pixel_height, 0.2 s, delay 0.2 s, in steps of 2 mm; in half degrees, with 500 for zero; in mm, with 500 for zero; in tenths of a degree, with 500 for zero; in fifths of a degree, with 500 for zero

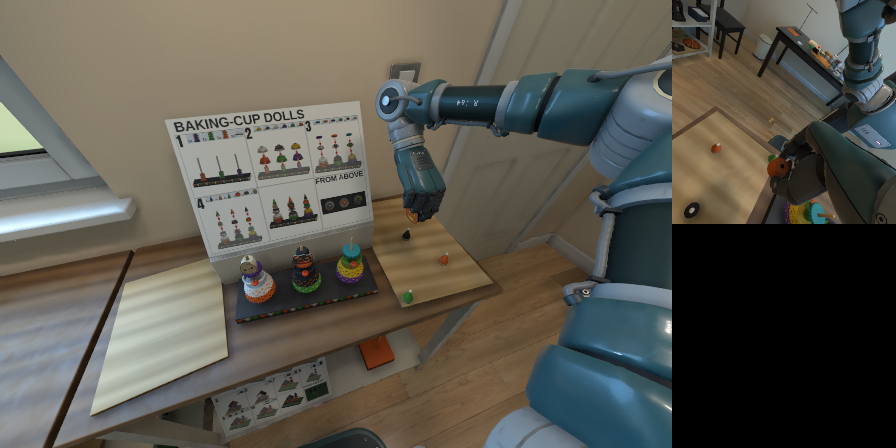R 179 316 374, 4 100 2, 35 0 -94, 14, tips 15 25 124, 16 63 125, 6 44 66, -10 41 59, -22 41 53. Base. Head -14 43. Camera 1280, 0 69 73, 100 0 0

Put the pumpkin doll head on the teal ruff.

R410212485500464500486t501506499i501494499m500500501r500500500l500499501 B500500500
